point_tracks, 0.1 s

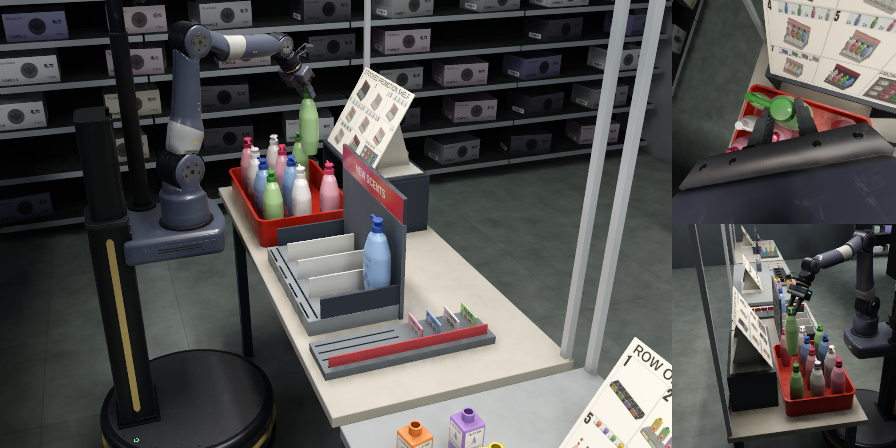R -97 -440 2343, 36 55 75, 78 26 -57, 31. Base. Camera 1799, -1 -90 -43
0: (292.1, 67.3, 2.253)
1: (300.8, 91.8, 2.357)
2: (312.2, 94.1, 2.328)
base: (0.000, 0.000, 0.000)

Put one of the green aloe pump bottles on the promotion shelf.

0: (292.0, 57.2, 2.204)
1: (302.8, 82.7, 2.305)
2: (311.1, 84.3, 2.285)
